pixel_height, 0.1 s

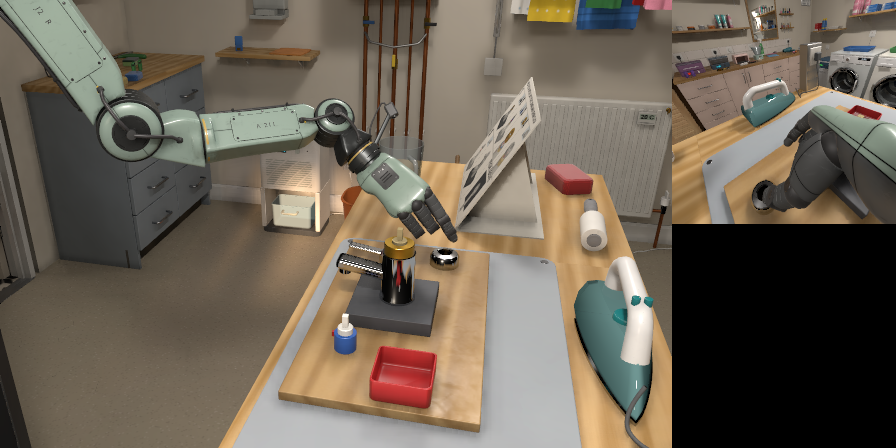R 183 485 1051, 58 78 25, 36 3 -93, 51, tips 20 8 149, 20 103 150, 8 53 89, -13 48 79. Base. Camera 607, 0 42 91, 100 0 0

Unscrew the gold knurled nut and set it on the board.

R430210157495509518501t500500500i500501500m500500500r500500500 B500500500
